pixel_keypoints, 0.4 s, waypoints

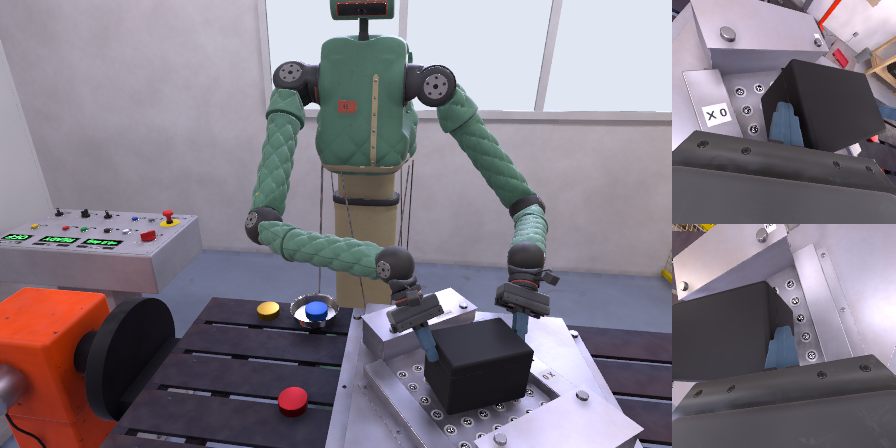R 208 283 902, 37 92 -14, -91 33 -24, 0. L 413 263 945, -28 84 -45, -95 -31 1, 0. Camera 793, -2 -91 -41

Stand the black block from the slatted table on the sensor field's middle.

R577618506605691508595698506 L682604502671672502681679502
